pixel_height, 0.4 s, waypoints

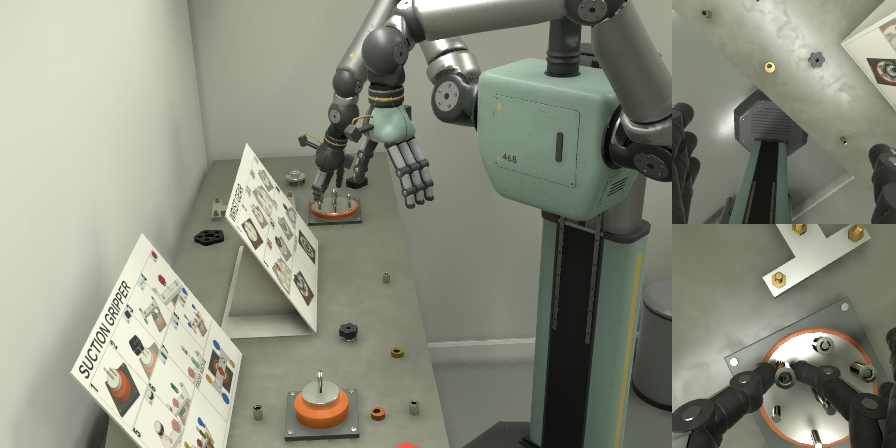R -78 755 1888, -30 94 16, 37 -4 93, 11, tips 0 -15 145, 23 81 144, 0 14 147, -23 81 144. L 68 501 1273, 0 100 0, -66 0 75, 126, tips 0 76 145, 23 -74 147, 0 -74 147, -23 -74 147. Base. Camera 826, -2 41 91, 100 5 0

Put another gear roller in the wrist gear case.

R318191072500500500489t500507497i500500500m500490496r500500500 L387184325500500500500 B500500500
